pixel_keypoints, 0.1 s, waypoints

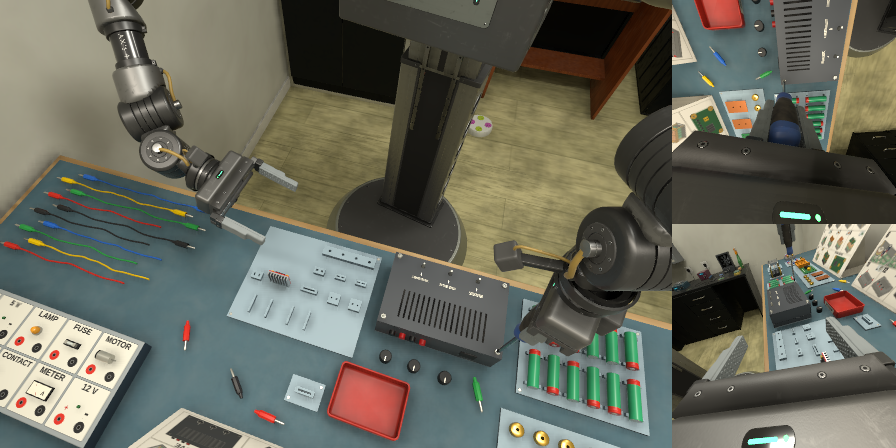R -106 -24 669, 89 46 0, -40 78 -47, 110. L 261 130 502, 2 53 85, 59 -69 42, 29. Base. Camera 719, -2 -53 -85

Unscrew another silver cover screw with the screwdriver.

R378432501456438500420523499 L745596506699639493694658518 B500500500
